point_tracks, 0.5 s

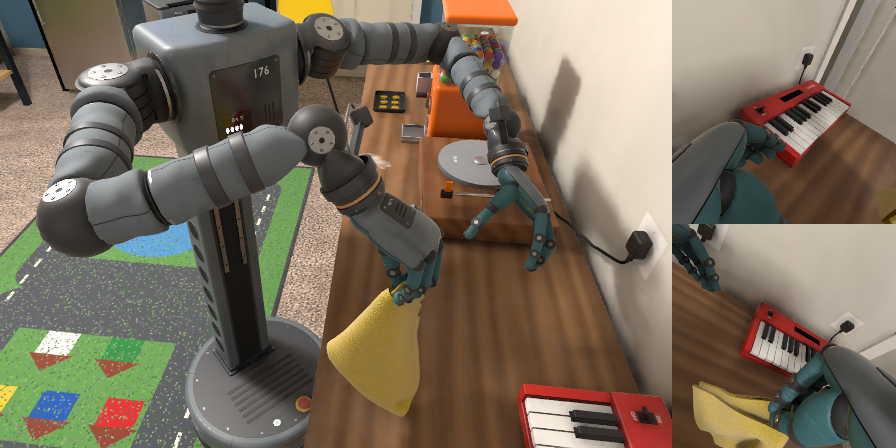R 85 71 602, 0 77 64, 95 20 -24, 0, tips 15 40 125, 21 48 125, 3 53 127, -13 47 121, -27 49 110. L 263 35 762, -52 85 -6, -76 -44 48, 90, tips 15 6 125, 21 -99 125, 4 -99 126, -12 -100 121, -28 -99 105. Camera 697, 1 -76 -65
0: (412.4, 203.4, 0.525)
1: (395.0, 277.4, 0.604)
2: (410.6, 281.0, 0.599)
3: (0.015, 0.040, 0.125)
4: (0.021, 0.048, 0.125)
5: (0.003, 0.053, 0.127)
6: (-0.013, 0.047, 0.121)
7: (-0.027, 0.049, 0.110)
10: (537.4, 181.4, 0.769)
11: (469.0, 229.9, 0.789)
12: (533.0, 261.5, 0.736)
13: (0.015, 0.006, 0.125)
14: (0.021, -0.099, 0.125)
15: (0.004, -0.099, 0.126)
16: (-0.012, -0.100, 0.121)
17: (-0.028, -0.099, 0.105)

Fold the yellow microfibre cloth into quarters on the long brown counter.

0: (430.3, 200.0, 0.527)
1: (410.2, 272.7, 0.608)
2: (425.0, 279.2, 0.599)
3: (0.017, 0.059, 0.117)
4: (0.020, 0.040, 0.122)
5: (0.004, 0.044, 0.123)
6: (-0.013, 0.047, 0.122)
10: (541.8, 186.7, 0.779)
11: (471.3, 229.8, 0.793)
12: (533.2, 262.8, 0.735)
13: (0.015, 0.005, 0.125)
15: (0.004, -0.100, 0.126)
17: (-0.028, -0.098, 0.105)
